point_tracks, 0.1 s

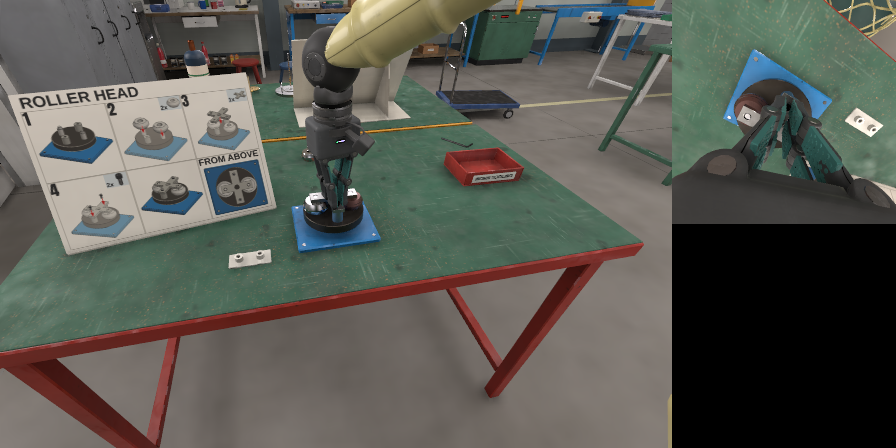R -3 -60 605, 1 77 64, -90 29 -33, 8. Camera 1264, 0 -77 -64
0: (332.0, 132.5, 0.528)
1: (339.6, 189.9, 0.609)
2: (326.7, 193.6, 0.600)

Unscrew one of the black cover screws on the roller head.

0: (329.0, 134.0, 0.526)
1: (333.0, 191.0, 0.609)
2: (326.9, 195.8, 0.596)
